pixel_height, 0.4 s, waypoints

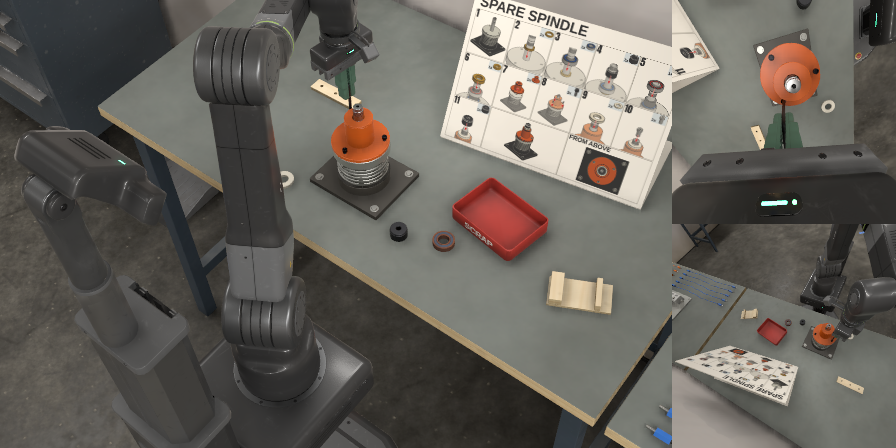R -79 1148 1226, 1 100 -1, -76 0 -65, 4. Base. Camera 1349, -7 78 62, 100 9 0

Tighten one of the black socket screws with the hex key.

R345091200500390500496 B500500500
